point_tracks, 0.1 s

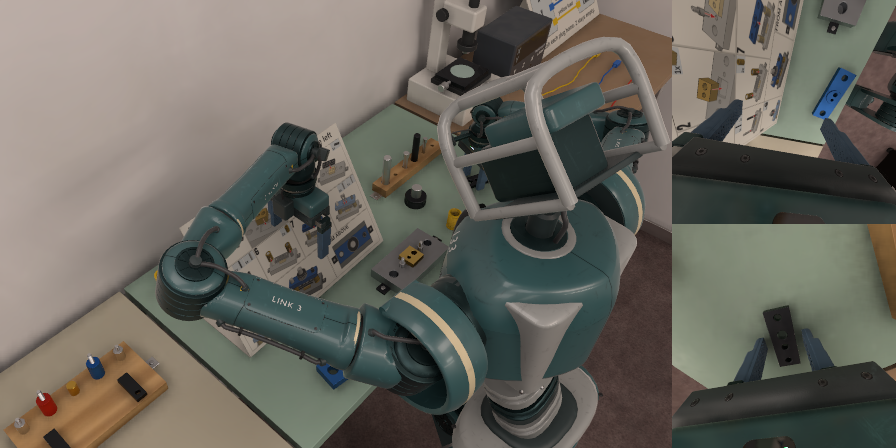R 349 -116 1594, 0 70 71, -44 -64 63, 50. L -68 19 1154, -1 70 71, 74 49 -46, 110. Base. Camera 1066, 1 -70 -71
0: (480.4, 139.6, 1.508)
1: (480.6, 185.4, 1.572)
2: (464.7, 169.2, 1.616)
10: (295.9, 185.1, 1.068)
11: (324.0, 251.5, 1.123)
12: (273.5, 216.6, 1.184)
base: (0.000, 0.000, 0.000)

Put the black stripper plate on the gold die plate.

0: (480.1, 140.9, 1.511)
1: (480.4, 186.6, 1.575)
2: (464.5, 170.4, 1.619)
10: (295.9, 185.2, 1.068)
11: (324.0, 251.5, 1.123)
12: (273.5, 216.7, 1.184)
